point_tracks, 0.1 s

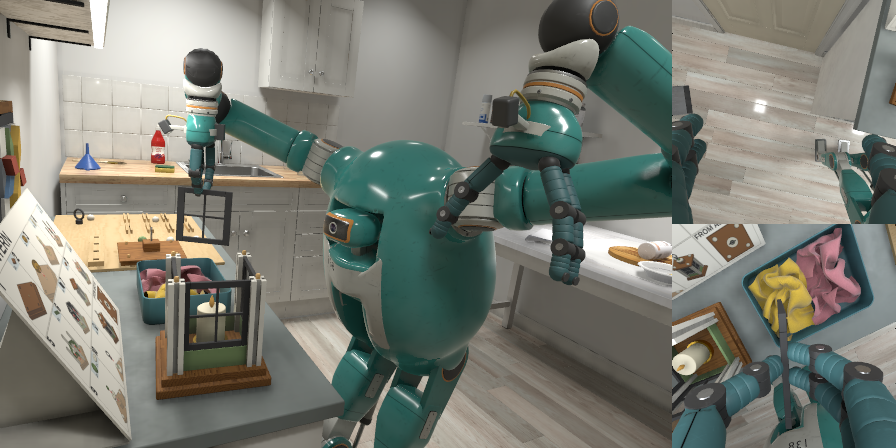R -280 -75 932, -11 96 26, -3 -27 96, 0, tips 0 -8 145, 12 9 146, -12 9 146. L 166 21 470, -33 94 4, -59 -25 77, 126, tips 0 75 145, 12 -74 147, -12 -74 147. Base. Camera 451, 10 -97 -23
0: (200.4, 127.4, 0.901)
1: (197.3, 187.6, 0.923)
2: (199.8, 185.7, 0.942)
3: (0.000, -0.008, 0.145)
4: (0.012, 0.009, 0.146)
5: (-0.012, 0.009, 0.146)
10: (536.3, 133.2, 0.465)
11: (441.0, 225.6, 0.526)
12: (564.6, 265.7, 0.414)
13: (0.000, 0.075, 0.145)
14: (0.012, -0.074, 0.147)
15: (-0.012, -0.074, 0.147)
base: (0.000, 0.000, 0.000)

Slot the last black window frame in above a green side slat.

0: (201.7, 121.7, 0.870)
1: (198.7, 184.1, 0.892)
2: (200.6, 182.2, 0.911)
3: (0.000, 0.011, 0.135)
4: (0.012, -0.007, 0.138)
5: (-0.012, -0.006, 0.138)
10: (536.7, 133.5, 0.464)
11: (441.2, 225.9, 0.526)
12: (565.0, 266.2, 0.414)
